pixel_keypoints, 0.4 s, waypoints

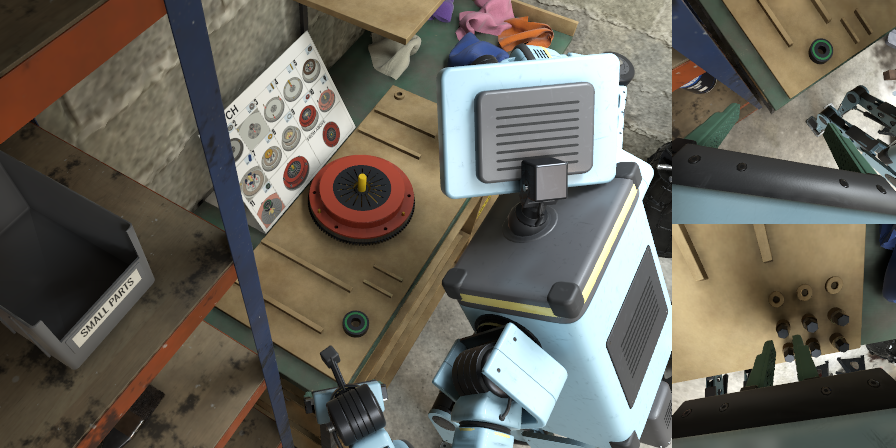R 350 -223 1577, 0 57 82, 54 -69 48, 24. L 11 305 1107, -9 11 99, 98 -16 11, 110. Base. Camera 1237, 0 -57 -82

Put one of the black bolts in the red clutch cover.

R640328512628386511635370511
